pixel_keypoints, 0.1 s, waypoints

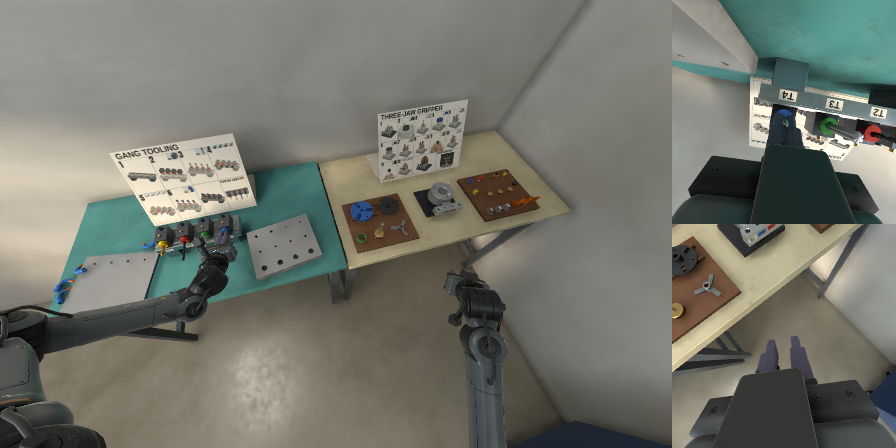R 380 165 706, 26 -8 96, 95 20 -24, 20. L -402 46 809, -22 -56 80, -97 21 -11, 5. Base. Head 15 60. Camera 1675, 0 -51 -86

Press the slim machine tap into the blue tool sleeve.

R630596501612573501625578501 L381550498385516498389515497 B500500500 E497500
